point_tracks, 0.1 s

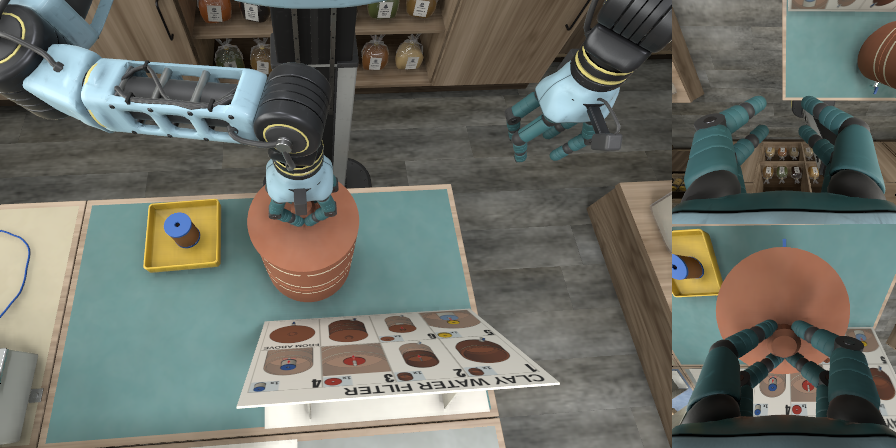R -49 -22 591, -3 40 92, 100 -5 6, 13, tips 19 -14 130, 19 16 130, -19 9 130, -19 -7 129. L 287 -116 568, -3 40 92, -100 4 -5, 35, tips 19 25 131, 19 -26 131, -19 -26 131, -19 25 131. Base. Camera 818, 3 -40 -92
0: (298.0, 165.0, 0.481)
1: (290.8, 208.4, 0.590)
2: (313.4, 207.4, 0.592)
3: (0.019, -0.014, 0.130)
4: (0.019, 0.016, 0.130)
5: (-0.019, 0.009, 0.130)
6: (-0.019, -0.007, 0.129)
10: (586.7, 80.6, 0.458)
11: (516.7, 142.5, 0.567)
12: (554.2, 141.2, 0.570)
13: (0.019, 0.025, 0.131)
14: (0.019, -0.026, 0.131)
15: (-0.019, -0.026, 0.131)
16: (-0.019, 0.025, 0.131)
base: (0.000, 0.000, 0.000)

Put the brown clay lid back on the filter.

0: (297.4, 165.5, 0.482)
1: (295.1, 208.5, 0.592)
2: (308.5, 207.9, 0.593)
3: (0.016, 0.008, 0.118)
4: (0.024, -0.020, 0.105)
5: (-0.014, -0.021, 0.109)
6: (-0.014, 0.019, 0.112)
10: (586.1, 80.5, 0.458)
11: (516.3, 142.5, 0.567)
12: (553.8, 141.1, 0.569)
16: (-0.019, 0.026, 0.131)
